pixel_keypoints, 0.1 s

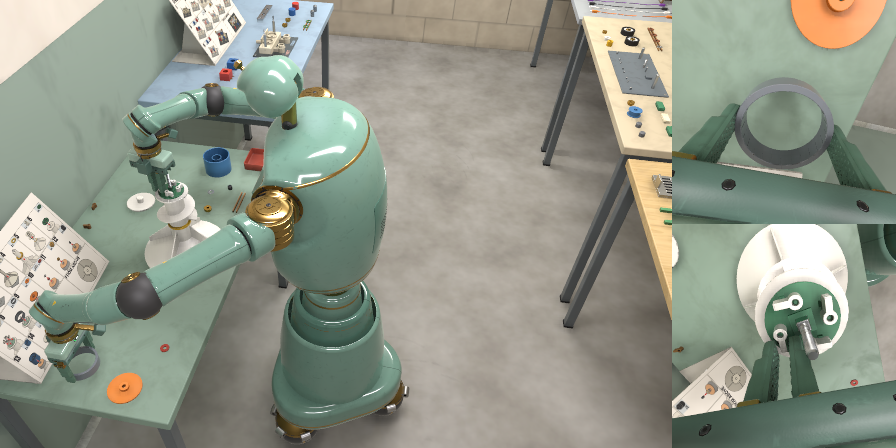R -492 -103 1570, 0 73 69, 94 24 -25, 12. L -639 344 1410, -1 73 69, -18 67 -72, 85. Base. Camera 1992, 0 -73 -69

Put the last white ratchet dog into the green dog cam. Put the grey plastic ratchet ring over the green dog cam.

R313386495317437496329442495 L231639493237708495257659492 B500500500
